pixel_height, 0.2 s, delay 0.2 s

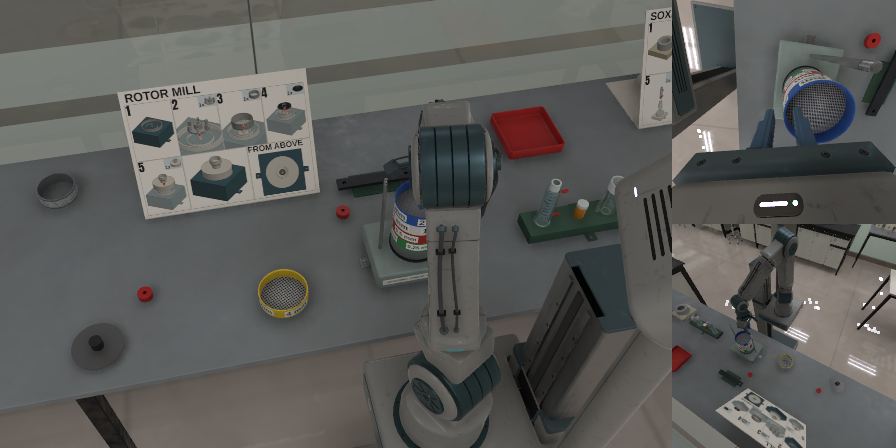R 181 1013 847, 0 100 -1, -42 0 91, 24. Base. Camera 1238, 0 78 62, 100 0 0

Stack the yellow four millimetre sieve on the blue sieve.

R395217223500497500505 B500500500
